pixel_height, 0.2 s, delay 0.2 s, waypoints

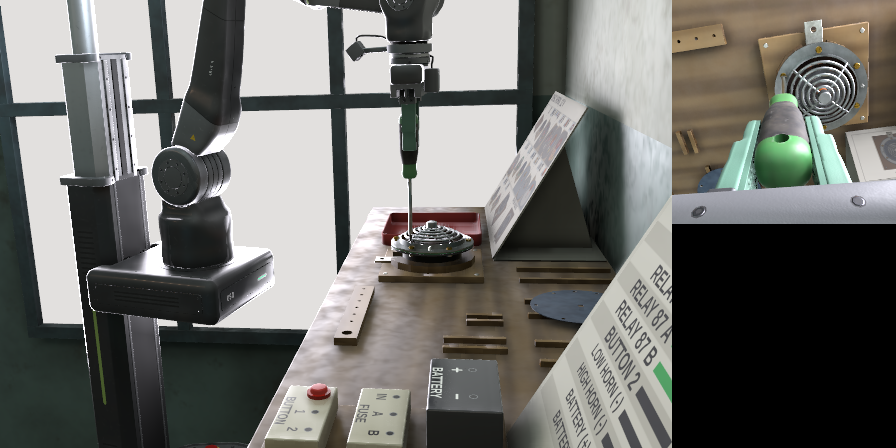R 114 152 1191, 0 100 0, 22 0 98, 31. Base. Camera 378, -1 23 97, 100 4 0

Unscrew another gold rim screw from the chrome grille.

R409144220500432500490 B500500500
